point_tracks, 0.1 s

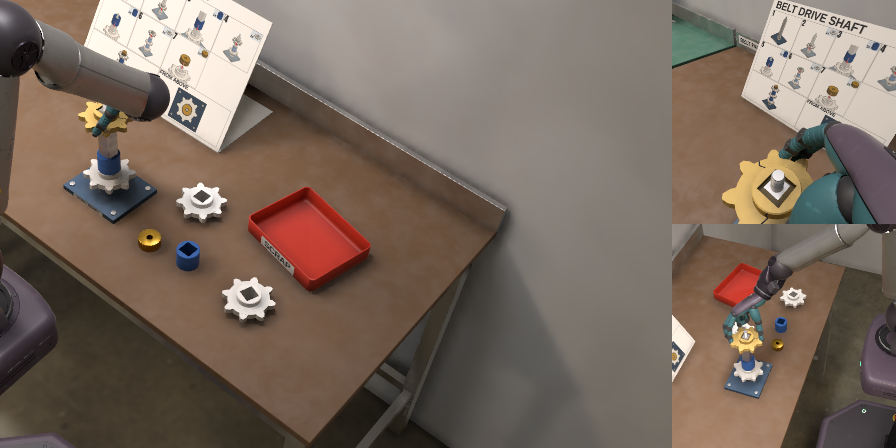R -420 -202 1637, -62 44 65, 23 -69 69, 76, tips 16 1 126, 23 90 126, 6 93 126, -10 43 56, -22 42 51. Camera 1320, 15 -67 -73
0: (139.0, 78.8, 1.559)
1: (97.2, 129.9, 1.605)
2: (118.4, 98.8, 1.670)
3: (0.016, 0.001, 0.126)
4: (0.023, 0.090, 0.126)
5: (0.006, 0.093, 0.126)
6: (-0.010, 0.043, 0.056)
7: (-0.022, 0.042, 0.051)

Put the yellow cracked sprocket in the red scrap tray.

0: (138.9, 71.3, 1.546)
1: (98.5, 120.5, 1.597)
2: (116.5, 94.2, 1.652)
3: (0.015, 0.013, 0.127)
4: (0.024, 0.083, 0.126)
5: (0.005, 0.083, 0.125)
6: (-0.010, 0.044, 0.055)
7: (-0.021, 0.041, 0.052)
